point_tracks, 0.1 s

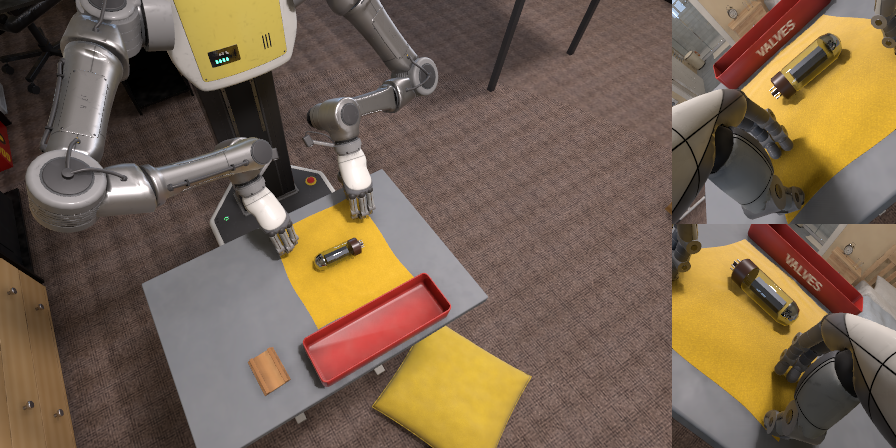R -132 30 1024, 4 54 84, 59 66 -46, 41, tips 14 22 134, 25 79 135, 7 80 135, -11 80 131. L 42 -49 1067, 4 54 84, -35 -78 52, 42, tips 14 -22 134, 25 -80 135, 6 -80 135, -11 -80 131. Base. Camera 891, -4 -54 -84
0: (273.4, 207.1, 0.923)
1: (274.9, 226.8, 1.037)
2: (288.1, 243.6, 1.010)
3: (0.014, 0.022, 0.134)
4: (0.025, 0.079, 0.135)
5: (0.007, 0.080, 0.135)
6: (-0.011, 0.080, 0.131)
10: (350.6, 173.9, 0.966)
11: (346.8, 194.9, 1.083)
12: (355.8, 213.1, 1.051)
13: (0.014, -0.022, 0.134)
14: (0.025, -0.080, 0.135)
15: (0.006, -0.080, 0.135)
16: (-0.011, -0.080, 0.131)
base: (0.000, 0.000, 0.000)

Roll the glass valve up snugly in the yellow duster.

0: (273.7, 208.3, 0.927)
1: (275.1, 227.8, 1.042)
2: (288.5, 244.6, 1.014)
3: (0.014, 0.023, 0.134)
4: (0.025, 0.080, 0.135)
10: (351.1, 175.3, 0.970)
11: (347.2, 196.2, 1.087)
12: (356.0, 214.2, 1.055)
13: (0.013, -0.022, 0.134)
14: (0.025, -0.079, 0.136)
15: (0.006, -0.080, 0.136)
